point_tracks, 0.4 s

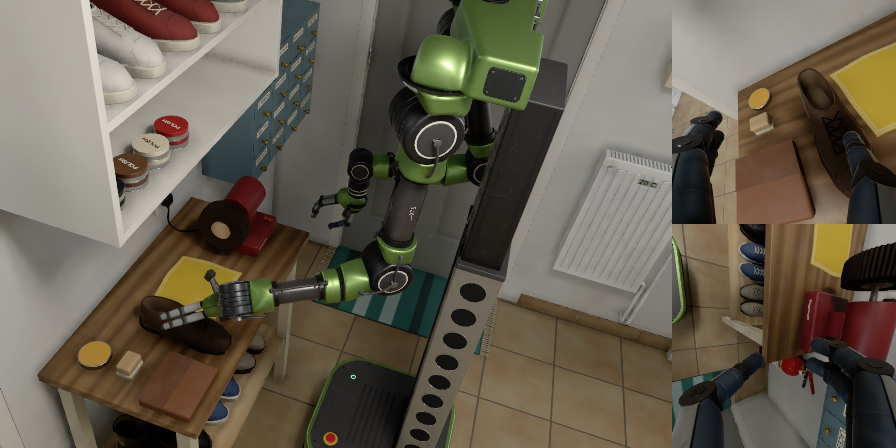R -34 -15 1884, -69 50 52, -71 -59 -39, 48, tips 0 -31 145, 12 37 146, -12 31 146. L -368 223 1522, -82 29 49, 49 -10 87, 126, tips 0 75 145, 12 -74 147, -12 -74 147. Camera 1358, 11 -76 -65
0: (351.5, 197.8, 1.822)
1: (331.8, 224.6, 1.898)
2: (315.8, 211.5, 1.871)
3: (0.000, -0.031, 0.145)
4: (0.012, 0.037, 0.146)
5: (-0.012, 0.031, 0.146)
10: (221.8, 302.1, 1.462)
11: (206.2, 306.4, 1.585)
12: (165.1, 320.1, 1.458)
13: (0.000, 0.075, 0.145)
14: (0.012, -0.074, 0.147)
15: (-0.012, -0.074, 0.147)

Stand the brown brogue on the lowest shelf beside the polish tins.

0: (352.5, 198.7, 1.821)
1: (333.6, 226.2, 1.899)
2: (315.8, 211.7, 1.869)
3: (0.000, -0.037, 0.146)
4: (0.012, 0.036, 0.147)
5: (-0.012, 0.036, 0.147)
10: (227.5, 291.0, 1.497)
11: (207.7, 285.6, 1.617)
12: (176.4, 317.5, 1.497)
